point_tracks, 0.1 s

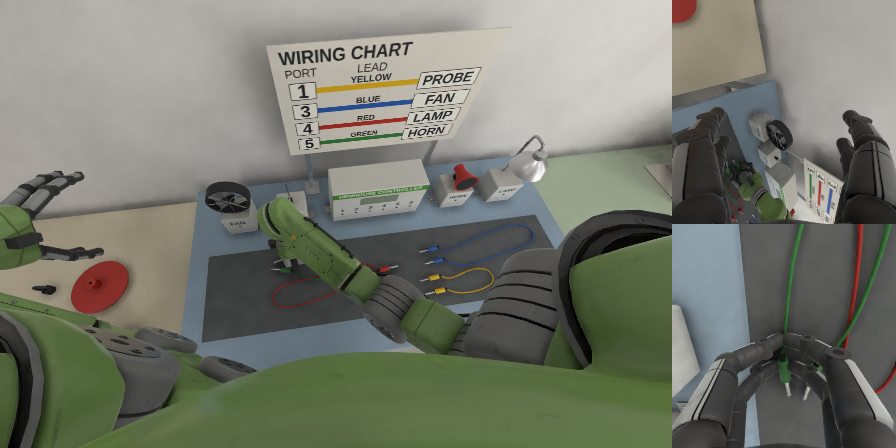R -127 100 799, 0 45 89, 19 87 -45, 0, tips 18 -6 144, 18 5 144, -18 11 146, -18 -13 147. L -488 -15 482, 1 -31 95, 4 -95 -31, 126, tips 18 74 147, 18 -74 147, -18 -74 147, -18 74 147. Base. Head -9 63. Camera 772, 0 -45 -89
0: (287.8, 239.9, 0.692)
1: (293.8, 252.2, 0.804)
2: (294.6, 258.2, 0.795)
3: (0.018, -0.006, 0.144)
4: (0.018, 0.005, 0.144)
5: (-0.018, 0.011, 0.146)
6: (-0.018, -0.013, 0.147)
10: (-5.4, 238.7, 0.368)
11: (64.3, 176.0, 0.460)
12: (85.5, 250.8, 0.505)
13: (0.018, 0.074, 0.147)
14: (0.018, -0.074, 0.147)
15: (-0.018, -0.074, 0.147)
16: (-0.018, 0.074, 0.147)
base: (0.000, 0.000, 0.000)
head: (-0.149, 1.099)

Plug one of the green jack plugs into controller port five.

0: (287.7, 239.9, 0.692)
1: (293.8, 252.2, 0.803)
2: (294.6, 258.2, 0.794)
3: (0.018, -0.010, 0.146)
4: (0.018, 0.011, 0.147)
5: (-0.018, 0.011, 0.147)
6: (-0.018, -0.010, 0.147)
10: (-5.3, 238.6, 0.369)
11: (64.3, 175.9, 0.460)
12: (85.5, 250.6, 0.505)
